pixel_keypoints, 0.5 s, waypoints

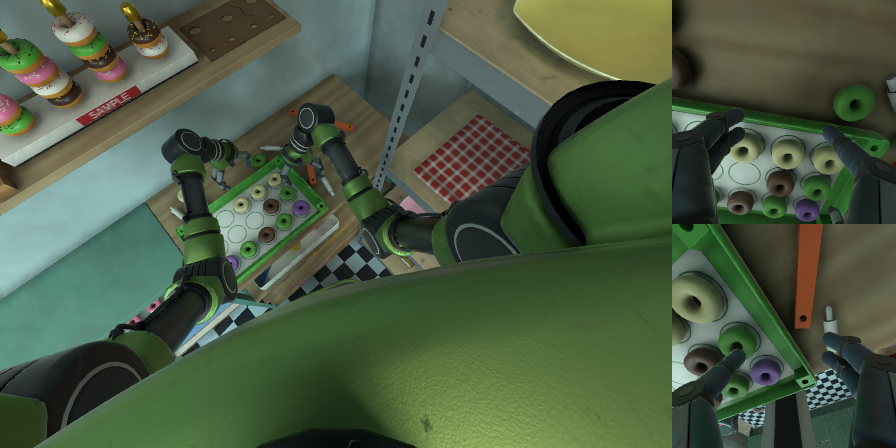R -105 -150 881, 6 46 89, 96 -28 8, 84, tips 0 -52 146, 12 50 147, -12 49 147. L -330 -164 886, 0 32 95, 68 -69 24, 85, tips 0 52 145, 12 -50 147, -12 -50 147. Base. Camera 848, 0 -33 -94

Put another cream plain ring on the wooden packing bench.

R409411483403440498438441487t500499500i500501500m500502500 L343477424377477439352521429t500500500i500500500m500500500 B500500500
